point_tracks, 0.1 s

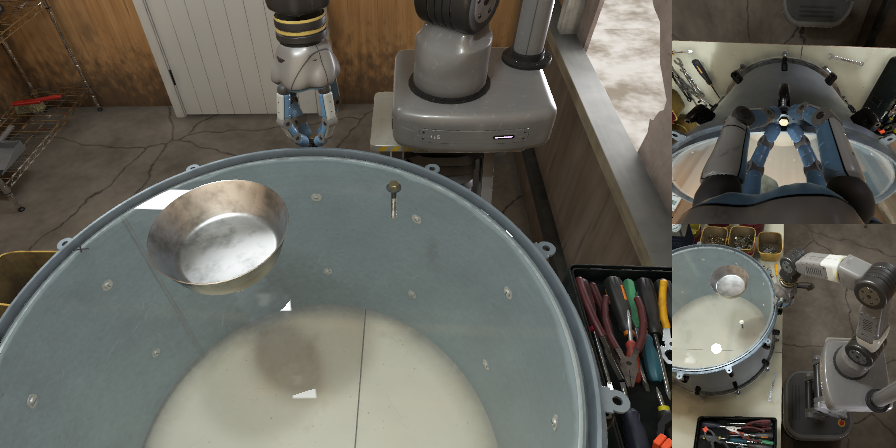R -32 -122 642, 6 76 64, 64 46 -61, 15, tips 0 -15 123, 16 0 124, 0 14 123, -15 0 123. Camera 751, -8 -69 -72
0: (301.6, 43.1, 0.565)
1: (303.4, 128.0, 0.653)
2: (319.5, 137.1, 0.632)
3: (0.000, -0.015, 0.123)
4: (0.016, 0.000, 0.124)
5: (0.000, 0.014, 0.123)
6: (-0.015, 0.000, 0.123)

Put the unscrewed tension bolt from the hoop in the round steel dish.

0: (302.4, 49.0, 0.569)
1: (303.8, 132.4, 0.658)
2: (320.4, 141.9, 0.636)
3: (0.000, -0.014, 0.122)
4: (0.016, 0.000, 0.123)
5: (0.000, 0.016, 0.123)
6: (-0.016, 0.000, 0.123)
